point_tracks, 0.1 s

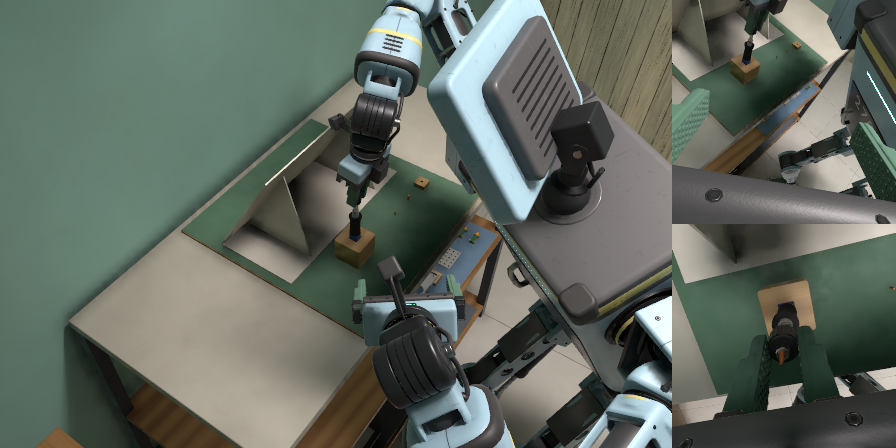R 41 -56 1302, -12 62 77, 57 -59 57, 22. L 96 86 901, 6 -32 95, 99 -6 -8, 110. Base. Camera 1103, 0 -68 -73
0: (365.2, 151.9, 1.209)
1: (349.9, 200.8, 1.290)
2: (361.6, 188.8, 1.314)
10: (409.1, 327.2, 0.788)
11: (453.2, 283.5, 0.896)
12: (357.7, 288.5, 0.907)
base: (0.000, 0.000, 0.000)

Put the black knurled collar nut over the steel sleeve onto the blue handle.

0: (361.0, 155.2, 1.220)
1: (352.4, 202.2, 1.305)
2: (358.0, 196.4, 1.316)
10: (408.8, 327.1, 0.788)
11: (452.9, 283.4, 0.896)
12: (357.5, 288.5, 0.907)
